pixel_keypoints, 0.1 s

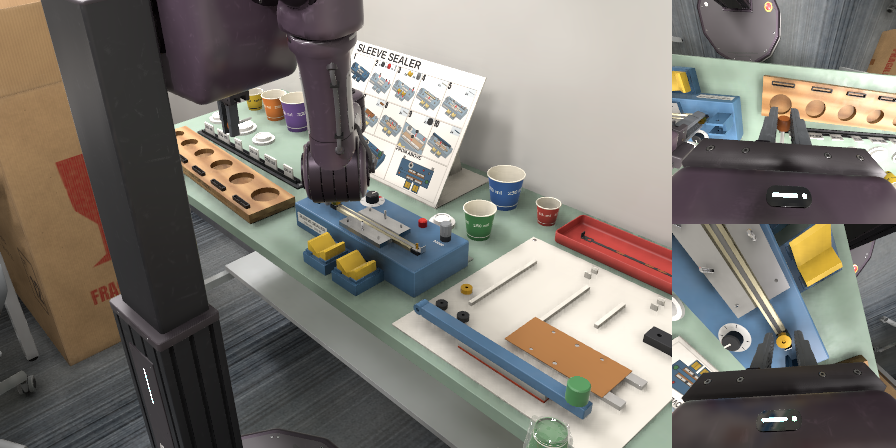R 0 -57 1424, 6 85 52, -96 19 -20, 29. L -223 -202 1459, 6 85 52, -64 -37 68, 17. Base. Camera 779, -6 -85 -52

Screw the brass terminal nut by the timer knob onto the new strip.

R496379501509452506491464495 L387276500392355496397359504 B500500500
